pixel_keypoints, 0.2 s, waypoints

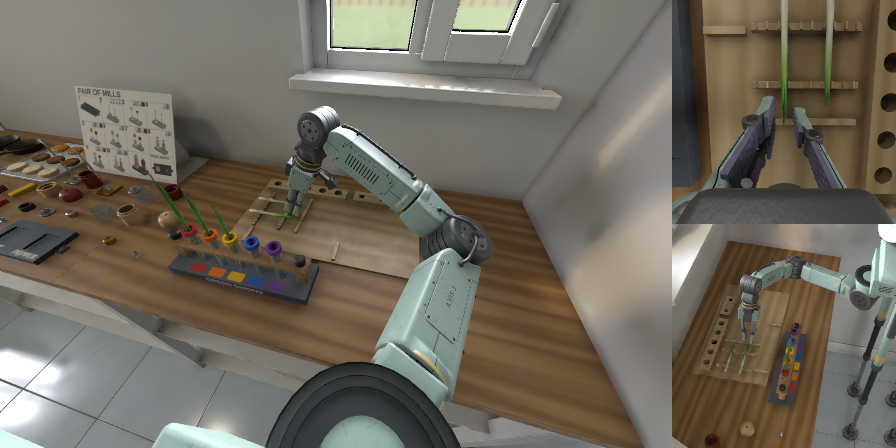R -117 -54 657, -33 61 72, 24 -68 69, 20. Base. Camera 503, 0 -71 -71

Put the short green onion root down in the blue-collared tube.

R467425510455479509460466508 B500500500
